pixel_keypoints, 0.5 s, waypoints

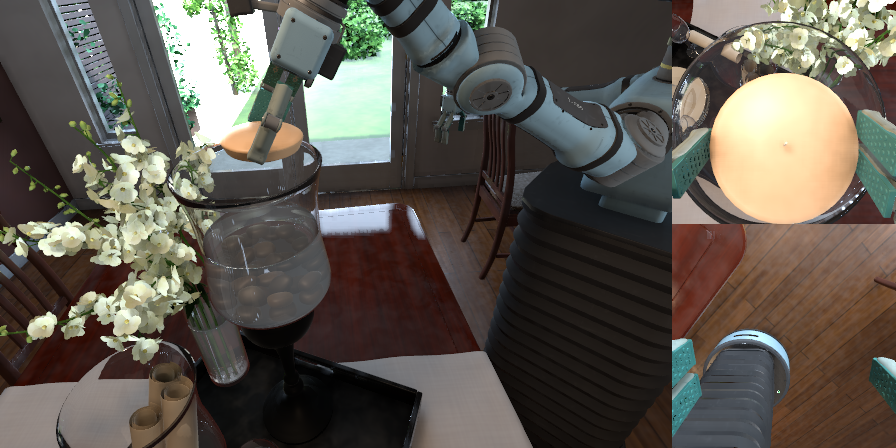R 395 -299 1275, 6 82 57, 69 -44 57, 120. L -92 -108 461, -45 76 47, -8 -56 82, 101. Camera 779, -6 -82 -57

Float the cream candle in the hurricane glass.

R617316500 L443332572418426557409489593
